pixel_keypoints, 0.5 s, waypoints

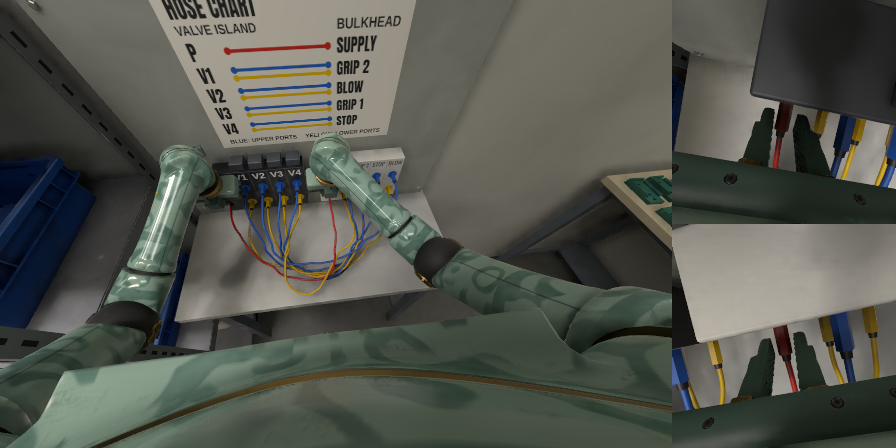R -22 -95 655, -5 19 98, 99 -10 7, 21. L -298 -66 635, -5 19 98, 99 -10 7, 21. Base. Camera 634, 0 -54 -84

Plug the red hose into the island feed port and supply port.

R495425333478445366509441371 L355445328400457368366461363
